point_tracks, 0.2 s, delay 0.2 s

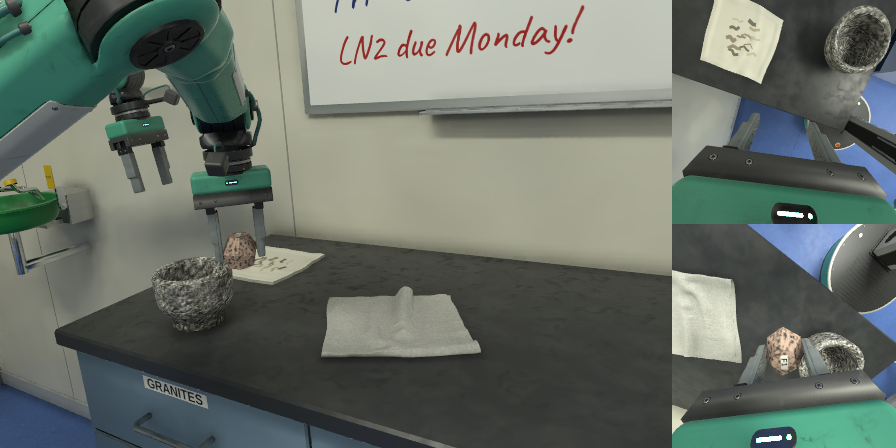R -143 39 821, 8 96 25, -98 13 -18, 50. L -354 -81 1062, 23 96 18, -37 26 -89, 70. Camera 1228, -8 -96 -26
0: (229.1, 169.6, 0.791)
1: (262.7, 246.0, 0.828)
2: (215.4, 252.4, 0.815)
10: (133.0, 119.5, 1.040)
11: (135.4, 185.8, 1.022)
12: (166.6, 176.8, 1.102)

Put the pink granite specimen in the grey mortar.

0: (184.7, 168.9, 0.841)
1: (214.0, 242.7, 0.871)
2: (176.0, 245.4, 0.871)
10: (133.0, 119.6, 1.040)
11: (135.5, 185.8, 1.022)
12: (166.7, 176.8, 1.102)
